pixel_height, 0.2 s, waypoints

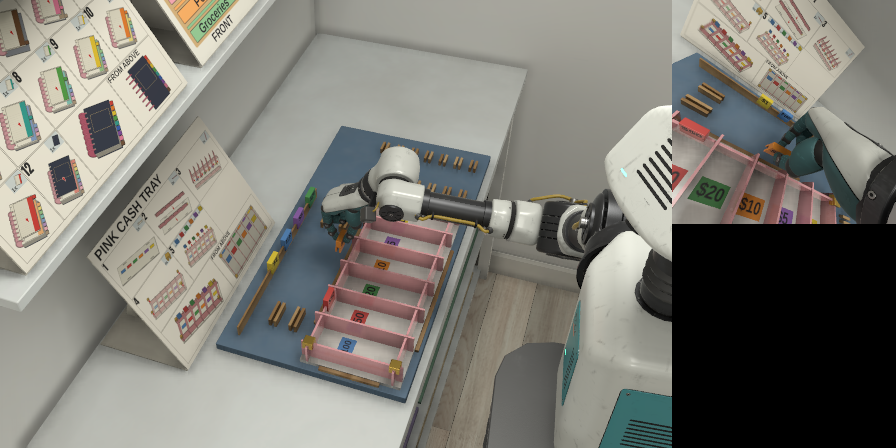R -16 1145 1136, -2 100 1, -93 -3 38, 0, tips 15 35 124, 16 56 126, 6 45 63, -10 43 56, -22 41 51. Base. Camera 1261, -2 70 71, 100 2 0

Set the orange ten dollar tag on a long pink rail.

R351235106499500500499t501511497i502487495m500500500r500499500l501499500 B500500500
